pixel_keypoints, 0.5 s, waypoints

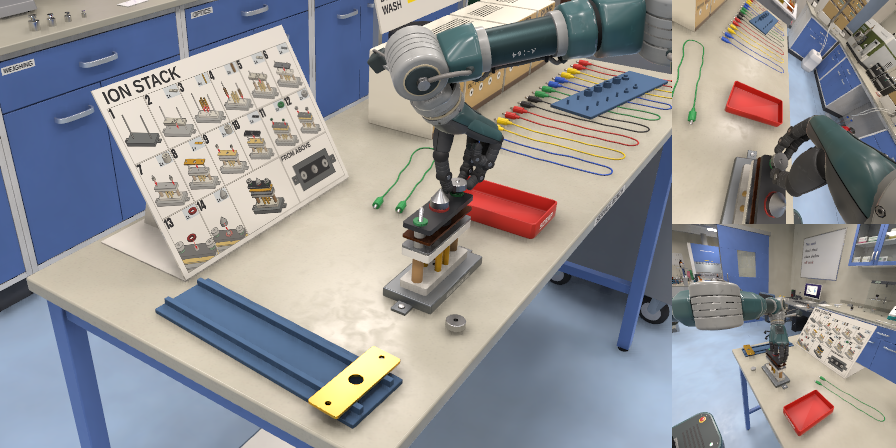R 177 -63 1093, -1 87 49, 84 -26 48, 19, tips 15 27 124, 24 61 125, 6 61 125, -10 42 56, -22 41 51. Base. Camera 636, 0 -87 -50

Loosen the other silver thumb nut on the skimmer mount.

R627316500623440499617428501t500514496i498491497m500494497r500500500l501499501
